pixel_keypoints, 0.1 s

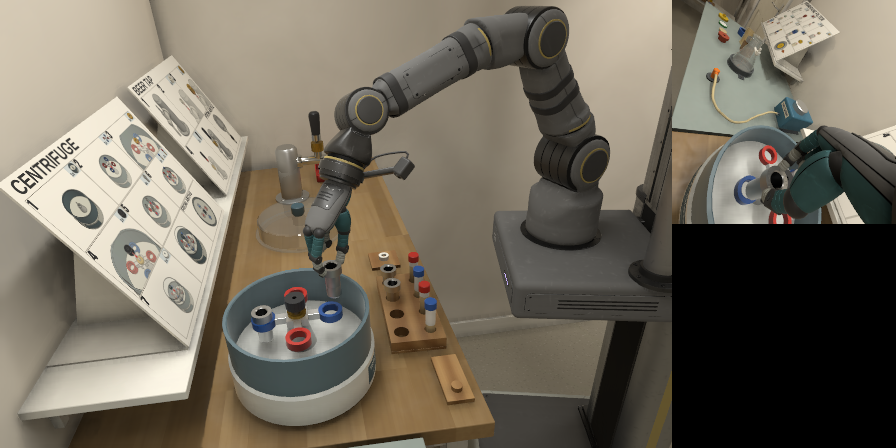R -7 57 683, 9 88 47, -65 41 -64, 14, tips 13 21 104, 12 57 105, 6 37 53. Base. Camera 563, -9 -88 -47

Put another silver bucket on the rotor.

R480455497494564490484574504t500510498i501491498m500500500 B500500500
